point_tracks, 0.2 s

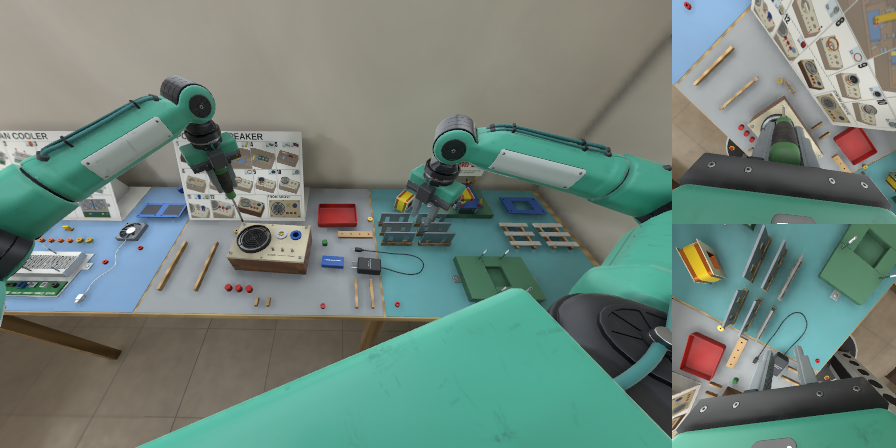R 222 -21 578, 0 66 75, 64 58 -51, 30. L -289 -104 590, -3 64 77, 76 -49 44, 29. Base. Head -20 49. Camera 610, 0 -66 -75
0: (437.0, 177.0, 0.488)
1: (413.1, 209.6, 0.591)
2: (429.3, 220.4, 0.565)
10: (206.6, 141.7, 0.498)
11: (233.9, 179.9, 0.601)
12: (216.0, 187.5, 0.579)
base: (0.000, 0.000, 0.000)
head: (-0.351, 0.849)

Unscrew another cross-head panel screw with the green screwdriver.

0: (437.1, 177.1, 0.488)
1: (413.2, 209.7, 0.591)
2: (429.4, 220.5, 0.566)
10: (206.4, 141.9, 0.497)
11: (229.7, 183.0, 0.592)
12: (221.7, 184.0, 0.589)
head: (-0.352, 0.849)
